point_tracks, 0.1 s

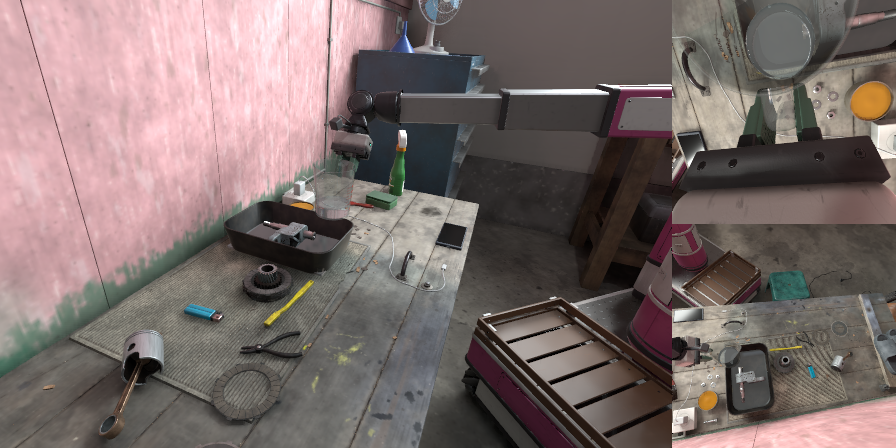R 23 -137 967, -26 96 -6, -91 -23 34, 22. Camera 997, 5 -89 -45
0: (355.3, 128.7, 0.974)
1: (351.1, 173.0, 0.960)
2: (336.5, 170.2, 0.974)

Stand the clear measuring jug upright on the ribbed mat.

0: (352.3, 128.5, 0.968)
1: (344.1, 172.2, 0.957)
2: (337.0, 170.8, 0.964)
